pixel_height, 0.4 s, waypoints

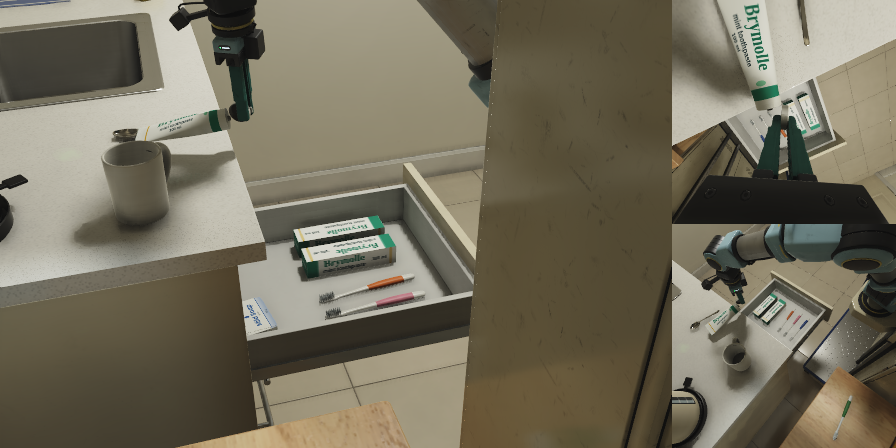R -160 481 1098, 2 99 11, 25 -11 96, 8. Camera 837, -2 54 84, 100 3 0

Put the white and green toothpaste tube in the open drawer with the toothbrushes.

R244107360500500500492
